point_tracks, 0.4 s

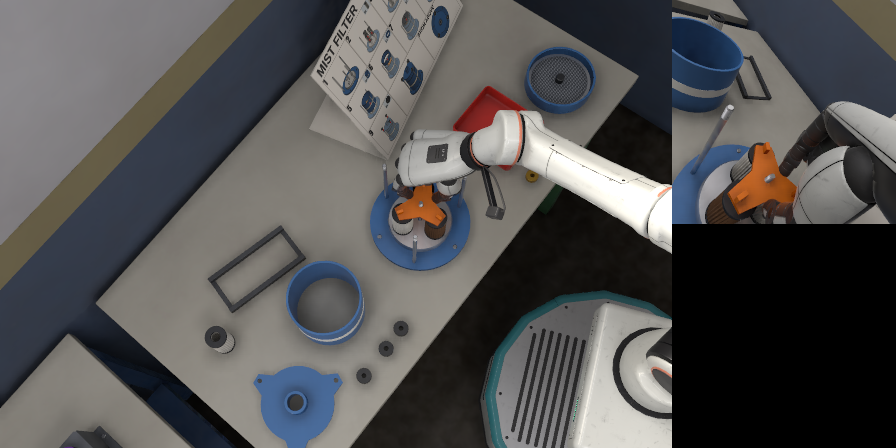R 168 -57 1408, 6 31 95, -99 -14 10, 19, tips 21 38 176, 21 93 178, 9 64 89, -15 60 80, -31 59 72. Camera 2308, -9 -31 -95
0: (425.4, 170.7, 1.294)
1: (431.5, 195.3, 1.406)
2: (411.5, 192.6, 1.410)
3: (0.021, 0.038, 0.176)
4: (0.021, 0.093, 0.178)
5: (0.009, 0.064, 0.089)
6: (-0.015, 0.060, 0.080)
7: (-0.031, 0.059, 0.072)

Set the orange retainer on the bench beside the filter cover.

0: (425.2, 170.0, 1.289)
1: (427.4, 194.2, 1.402)
2: (415.3, 192.6, 1.405)
3: (0.022, 0.054, 0.172)
4: (0.024, 0.075, 0.173)
6: (-0.015, 0.061, 0.079)
7: (-0.030, 0.058, 0.072)
